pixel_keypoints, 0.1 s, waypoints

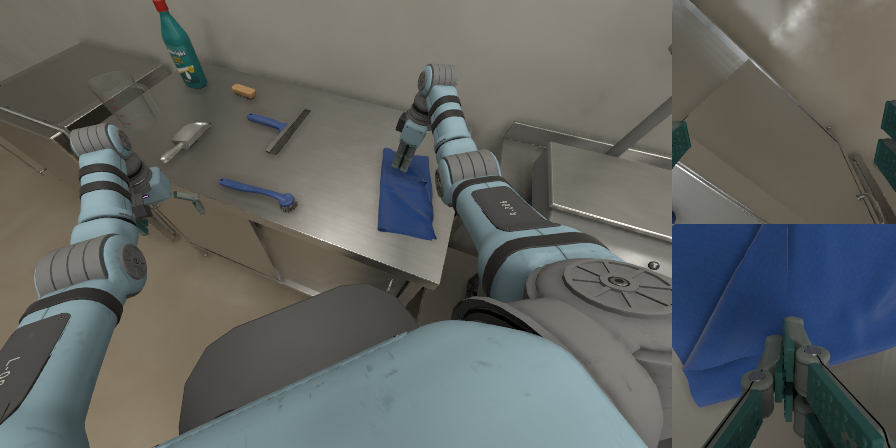R 184 -170 722, -11 54 83, -49 70 -52, 0. L -396 -11 628, 0 53 85, -93 32 -20, 120. Camera 564, 0 -53 -85

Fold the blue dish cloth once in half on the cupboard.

R581354499566404502562412496 L308444500
